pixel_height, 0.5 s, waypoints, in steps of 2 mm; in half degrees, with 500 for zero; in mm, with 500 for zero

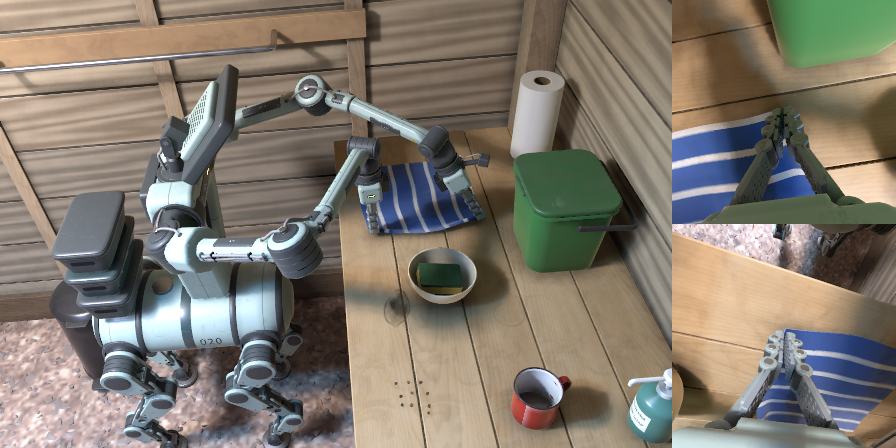R 20 1061 1152, 6 100 4, -10 -4 99, 3. L 283 1059 1182, 48 88 -2, 7 -6 -100, 2. Camera 1935, -5 67 74, 100 7 0

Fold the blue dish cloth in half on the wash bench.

R374239438501496505502 L482225439495503500502
